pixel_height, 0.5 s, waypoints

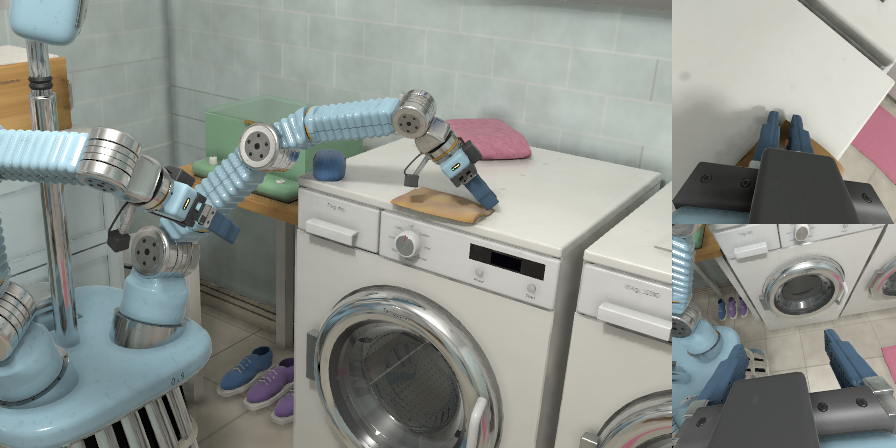R -189 468 1168, 47 64 61, 80 0 -60, 94. L 308 522 1469, 68 73 -2, -4 1 -100, 15. Camera 545, 1 37 93, 100 -3 0

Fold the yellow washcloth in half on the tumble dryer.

R205224077 L487199022500500500497
